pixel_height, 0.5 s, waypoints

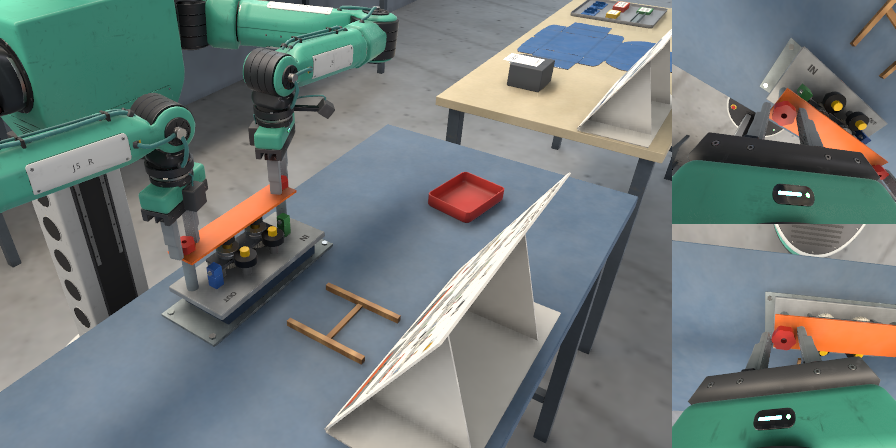R -246 570 763, 0 100 -1, 34 1 94, 39. L -109 571 955, 0 100 -1, -16 0 -99, 39. Base. Camera 713, 0 57 82, 100 1 0

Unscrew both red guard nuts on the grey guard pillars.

R184242144501626498500 L278180143501626499500 B500500500
